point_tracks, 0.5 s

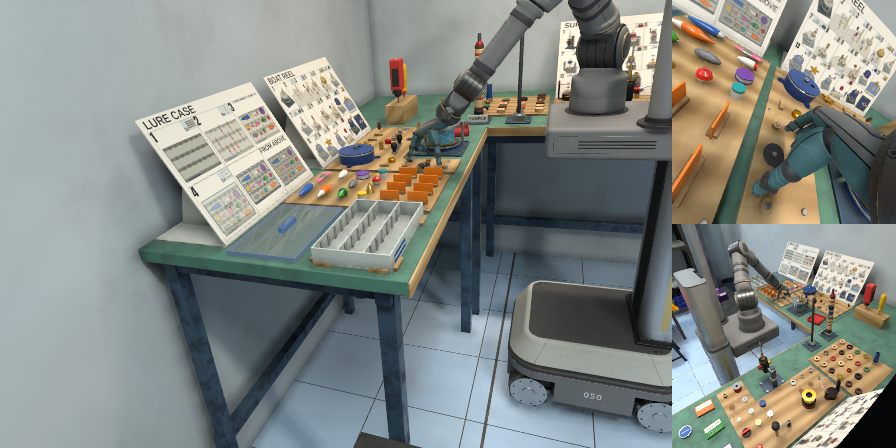R 230 -171 1246, -3 96 27, -73 -21 66, 56, tips 13 -7 104, 13 85 105, 5 36 63. Base. Camera 1223, -11 -90 -42
0: (426.3, 111.2, 1.214)
1: (434.9, 159.7, 1.222)
2: (410.6, 156.3, 1.271)
3: (0.013, -0.007, 0.104)
4: (0.013, 0.085, 0.105)
5: (0.005, 0.036, 0.063)
base: (0.000, 0.000, 0.000)

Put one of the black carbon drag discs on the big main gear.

0: (426.4, 116.6, 1.220)
1: (430.8, 164.3, 1.236)
2: (414.7, 161.9, 1.269)
3: (0.013, 0.010, 0.094)
4: (0.013, 0.070, 0.095)
5: (0.005, 0.036, 0.062)
